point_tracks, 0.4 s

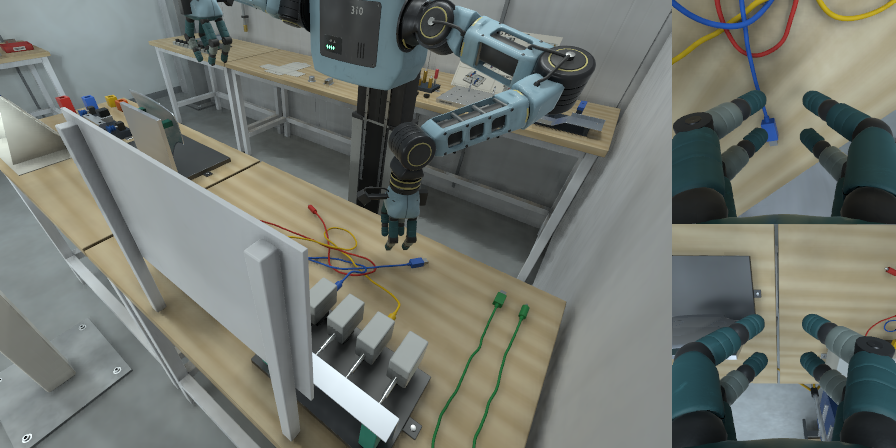R -306 -413 821, -2 77 64, 80 40 -45, 29, tips 19 -23 131, 19 22 131, -19 23 131, -19 -23 131. L 131 30 737, -2 77 64, -7 -64 77, 28, tips 19 22 131, 19 -22 131, -19 -22 131, -19 22 131. Base. Camera 1360, 2 -77 -64
0: (199.1, -3.7, 0.744)
1: (204.4, 53.3, 0.832)
2: (217.0, 56.7, 0.809)
3: (0.019, -0.023, 0.131)
4: (0.019, 0.022, 0.131)
5: (-0.019, 0.023, 0.131)
6: (-0.019, -0.023, 0.131)
10: (402.1, 191.7, 0.661)
11: (392.0, 229.6, 0.756)
12: (396.4, 244.1, 0.719)
13: (0.019, 0.022, 0.131)
14: (0.019, -0.022, 0.131)
15: (-0.019, -0.022, 0.131)
16: (-0.019, 0.022, 0.131)
base: (0.000, 0.000, 0.000)

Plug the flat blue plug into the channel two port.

0: (199.1, -3.6, 0.744)
1: (204.3, 53.4, 0.832)
2: (217.0, 56.8, 0.809)
4: (0.019, 0.023, 0.131)
5: (-0.019, 0.022, 0.131)
10: (402.7, 194.2, 0.664)
11: (392.8, 231.6, 0.759)
12: (396.6, 246.1, 0.723)
